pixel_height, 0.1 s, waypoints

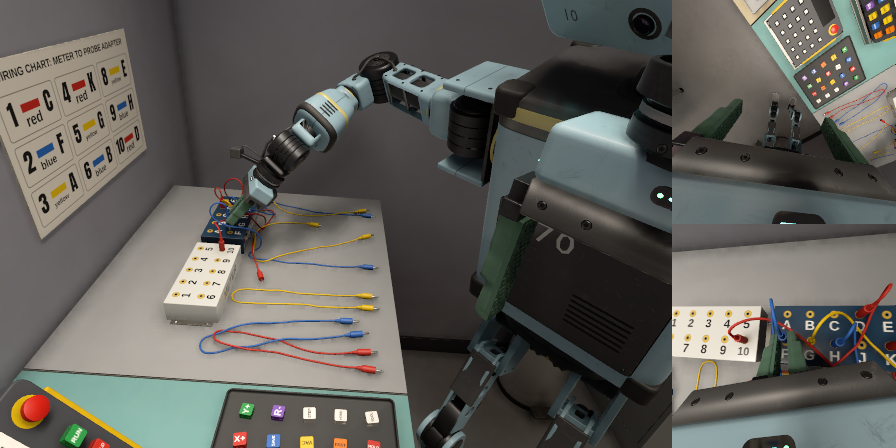R -209 501 805, -61 78 -13, -21 -1 98, 11. L 151 170 147, -1 100 0, -63 -1 78, 110. Base. Camera 587, 4 53 85, 100 -7 0

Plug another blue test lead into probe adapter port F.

R232218083500500499489 L588358417 B500500500
